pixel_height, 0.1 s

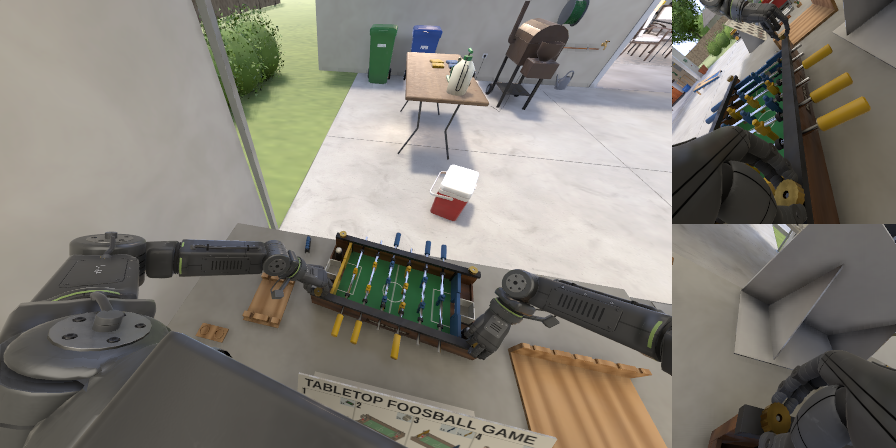R 369 647 150, 0 100 0, -70 0 -71, 24, tips 13 21 104, 20 57 105, 5 58 105, -8 34 56, -18 33 50. L -55 647 299, 0 100 0, -100 0 -5, 17, tips 13 -25 104, 20 -54 105, 6 -56 105, -8 -36 47, -18 -35 43. Base. Camera 748, 0 75 66, 100 0 0

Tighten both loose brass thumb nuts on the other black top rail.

R477345101500505500493t500504500i500496500m500496500r500500500l500500499 L317291100500500500485t499487496i500506498m499507498r500500500l500500500 B500500500
